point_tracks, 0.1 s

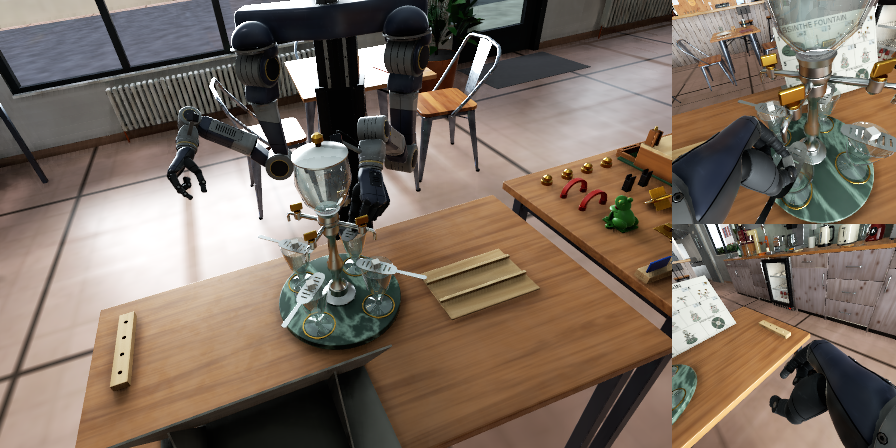R -400 -92 1154, 57 82 0, -70 48 -53, 16, tips 15 25 124, 15 69 126, 6 43 74, -10 40 66, -22 39 59. L 45 -1 992, -35 83 44, -33 -54 77, 4, tips 16 -33 124, 16 -59 126, 7 -44 65, -10 -43 57, -22 -41 52. Base. Camera 765, -10 -79 -61
0: (171.0, 156.3, 1.154)
1: (200.4, 188.2, 1.164)
2: (189.3, 193.7, 1.145)
3: (0.015, 0.025, 0.124)
4: (0.015, 0.069, 0.126)
5: (0.006, 0.043, 0.074)
6: (-0.010, 0.040, 0.066)
7: (-0.022, 0.039, 0.059)
10: (372.3, 179.8, 0.939)
11: (351.7, 220.0, 1.001)
12: (355.2, 225.3, 0.983)
13: (0.016, -0.033, 0.124)
14: (0.016, -0.059, 0.126)
15: (0.007, -0.044, 0.065)
16: (-0.010, -0.043, 0.057)
17: (-0.022, -0.041, 0.052)
base: (0.000, 0.000, 0.000)

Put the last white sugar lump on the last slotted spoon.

0: (171.0, 156.3, 1.154)
1: (200.3, 188.2, 1.164)
2: (189.4, 193.7, 1.145)
3: (0.015, 0.025, 0.125)
7: (-0.021, 0.040, 0.059)
10: (372.3, 179.9, 0.939)
11: (351.9, 220.4, 1.000)
12: (355.0, 225.0, 0.984)
13: (0.016, -0.034, 0.124)
